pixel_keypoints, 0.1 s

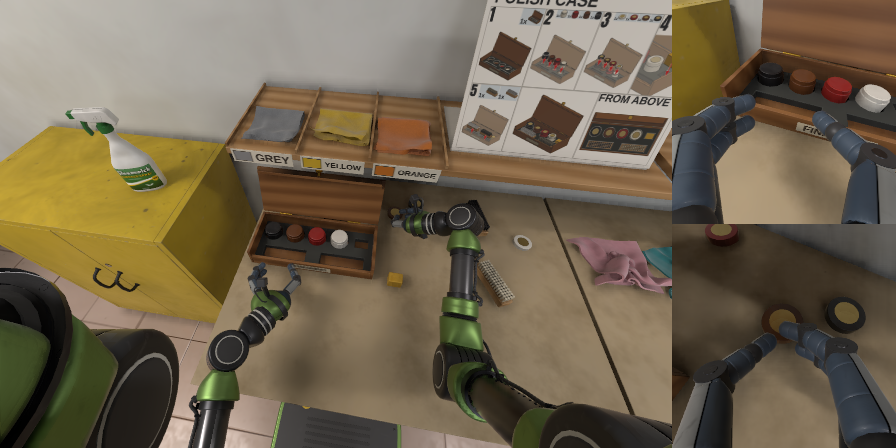R 218 -27 879, -18 -21 96, 93 -37 9, 10, tips 0 -16 145, 12 4 147, -12 18 146. L -158 121 708, -7 -56 82, 100 -7 4, 56, tips 0 37 145, 12 -36 147, -12 -36 147. Base. Camera 1531, 0 -60 -80

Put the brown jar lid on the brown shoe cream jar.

R582497501562488501568485500t500498500i500509500 L434621500453565500428568500t500499500i500500500m500500500
